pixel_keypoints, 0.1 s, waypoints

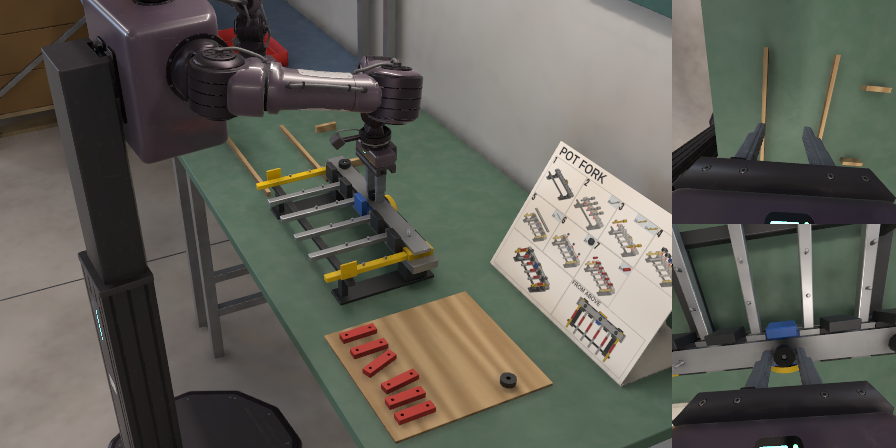R 88 -70 1886, 3 84 54, -38 -49 78, 35. L -205 -308 2184, 2 83 55, 91 -24 34, 54. Base. Camera 1084, -3 -84 -55

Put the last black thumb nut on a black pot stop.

R538378499543458499533441499 L417256500433317500407325500 B500499500
